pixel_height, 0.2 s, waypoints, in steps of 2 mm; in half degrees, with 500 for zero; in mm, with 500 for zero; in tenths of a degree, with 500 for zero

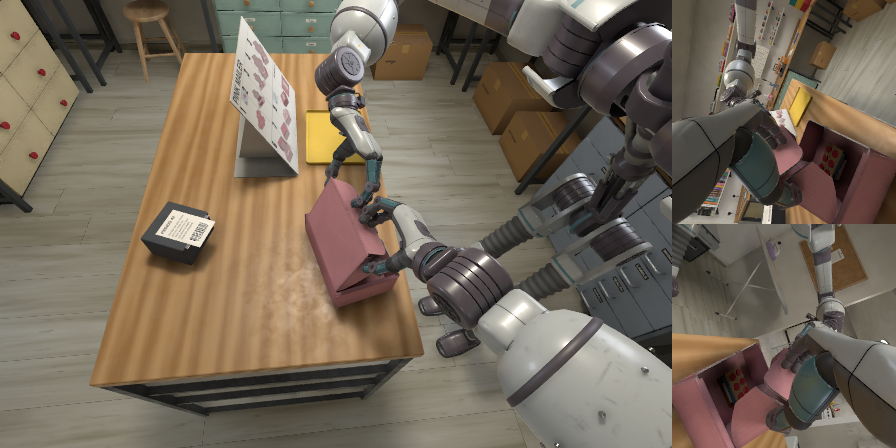R 57 563 474, -30 80 -53, 66 -23 -72, 77, tips 22 7 153, 30 103 155, 6 105 153. L 105 563 341, -56 80 23, -7 22 -97, 78, tips 22 -7 153, 30 -105 155, 6 -106 154. Base. Camera 1574, 5 83 56, 100 -6 0

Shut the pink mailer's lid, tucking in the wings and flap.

R344191504500499500485t500506500i500500500m501499500 L369241504500500499485t500496500i500499500m500500500 B500500500
